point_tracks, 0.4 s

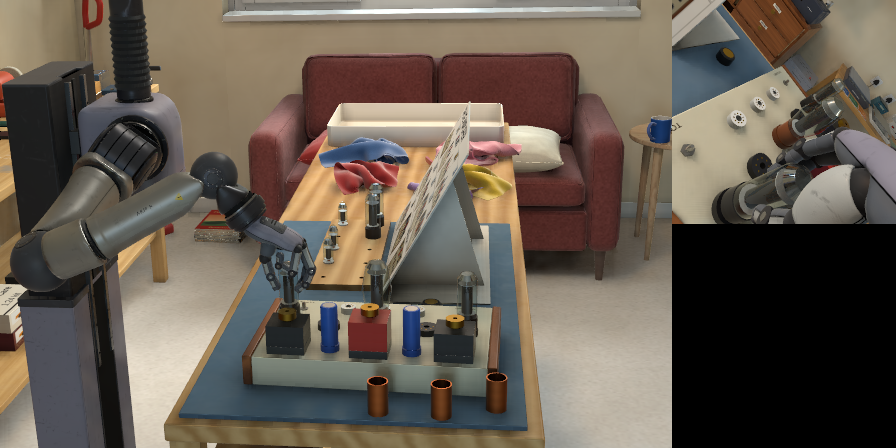R -74 90 1615, 4 94 33, 99 0 -13, 22, tips 12 23 104, 20 58 105, 5 57 105, -8 36 47. Base. Camera 718, -3 -95 -31
0: (281.7, 207.7, 1.576)
1: (272.8, 282.3, 1.618)
2: (300.1, 282.5, 1.613)
3: (0.012, 0.023, 0.104)
4: (0.020, 0.058, 0.105)
5: (0.005, 0.057, 0.105)
6: (-0.008, 0.036, 0.047)
base: (0.000, 0.000, 0.000)

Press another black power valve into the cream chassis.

0: (282.1, 216.5, 1.580)
1: (277.9, 290.7, 1.621)
2: (294.9, 290.9, 1.618)
3: (0.015, 0.050, 0.093)
4: (0.018, 0.043, 0.100)
5: (0.004, 0.045, 0.100)
